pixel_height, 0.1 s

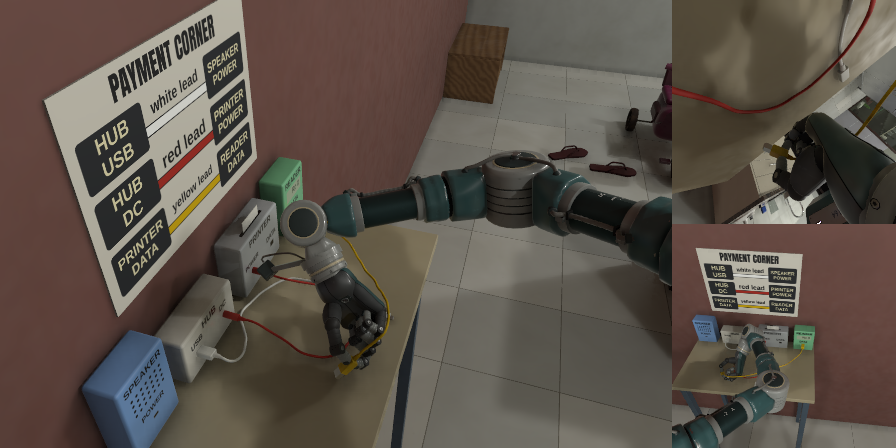R 27 653 515, 9 28 -95, 64 71 28, 2, tips 18 33 107, 19 56 110, 7 45 63, -10 43 56, -22 42 51. Base. Camera 702, 0 61 79, 100 0 0

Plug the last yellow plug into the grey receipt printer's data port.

R354371037502499499498t502522486i505477482m500500500r500499500l500500500 B500500500
